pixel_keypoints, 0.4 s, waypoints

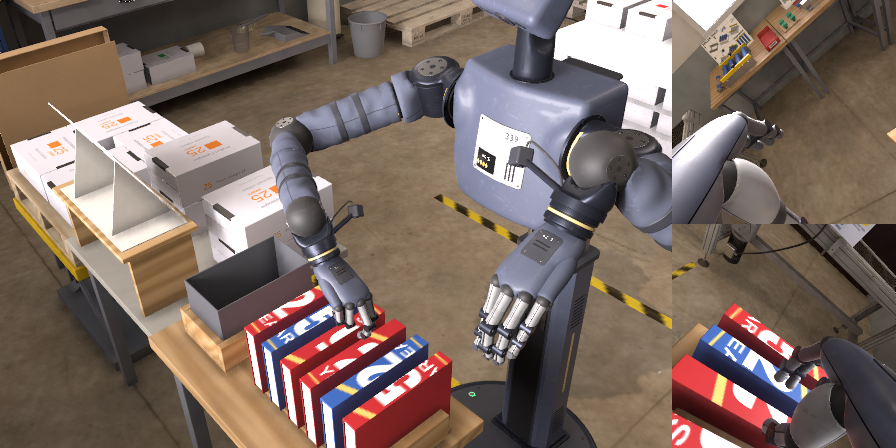R 35 183 1312, 6 82 57, 63 41 -66, 40, tips 15 19 124, 24 74 126, 7 74 125, -10 40 66, -22 39 59. L 224 123 881, 6 82 57, 80 -38 47, 96, tips 15 12 123, 21 -106 124, 4 -106 125, -13 -107 122, -28 -104 102. Camera 1142, -6 -82 -57

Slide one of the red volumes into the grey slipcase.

R516615532507673531530700529t500500500i500500499m500500500r500500500l500500500 L686531500
